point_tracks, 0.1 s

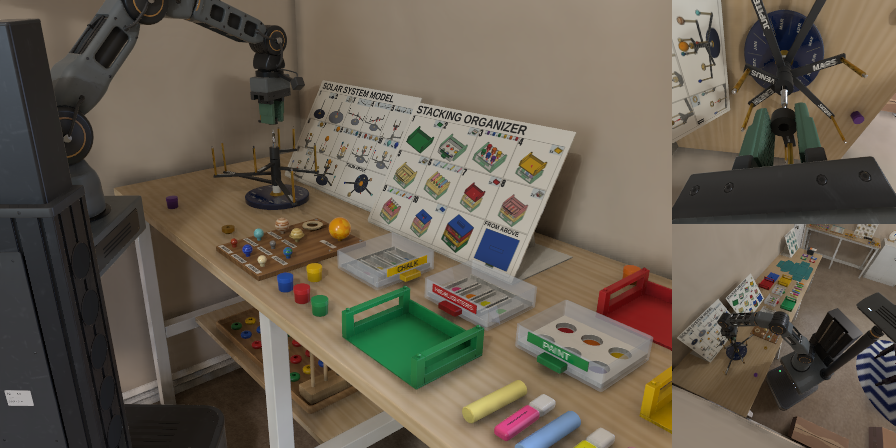R -161 -268 1521, 2 93 37, -54 32 -78, 25. Base. Camera 1285, -2 -93 -37
0: (268.4, 67.8, 1.477)
1: (276.8, 114.9, 1.538)
2: (265.8, 118.2, 1.504)
base: (0.000, 0.000, 0.000)

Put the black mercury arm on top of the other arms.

0: (268.5, 70.6, 1.478)
1: (273.9, 118.4, 1.531)
2: (268.9, 119.9, 1.515)
